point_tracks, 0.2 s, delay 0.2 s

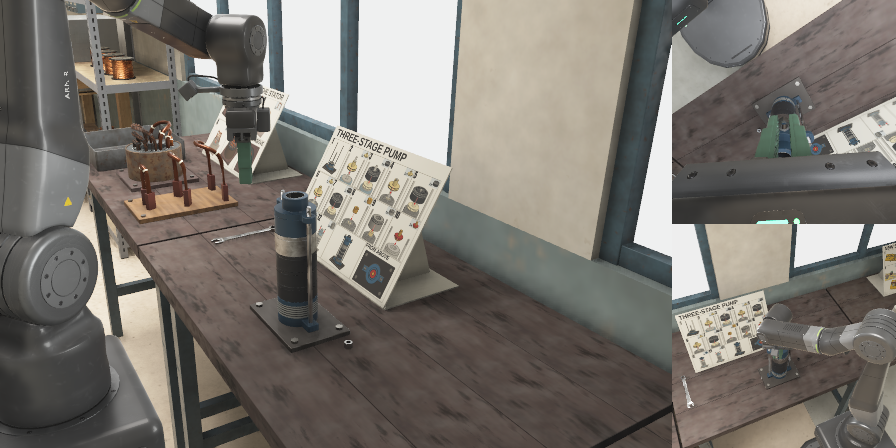R -155 -84 1076, 0 93 37, -9 -36 93, 12. Base. Camera 606, 0 -93 -37
0: (241.1, 103.7, 1.032)
1: (244.3, 176.6, 1.062)
2: (245.2, 171.1, 1.091)
base: (0.000, 0.000, 0.000)

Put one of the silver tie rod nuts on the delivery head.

0: (257.8, 98.4, 1.046)
1: (262.3, 169.3, 1.082)
2: (259.1, 166.1, 1.100)
